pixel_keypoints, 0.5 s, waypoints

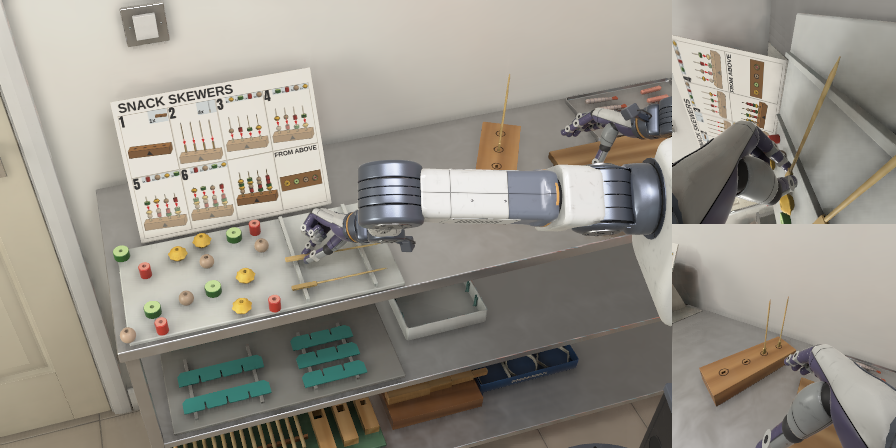R 510 -154 1747, -47 65 59, -30 -75 59, 96, tips 15 -12 123, 21 106 124, 4 106 125, -13 107 122, -28 104 102. L -57 59 1689, -67 65 37, 26 67 -70, 0, tips 15 -35 125, 16 -55 126, 6 -44 64, -10 -41 58, -21 -40 52. Base. Camera 1261, -1 -72 -69

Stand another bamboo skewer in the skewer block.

R780326500 L525439491487505493485495493t502489497i502512496m500500499r499499499l500498498 B500500500
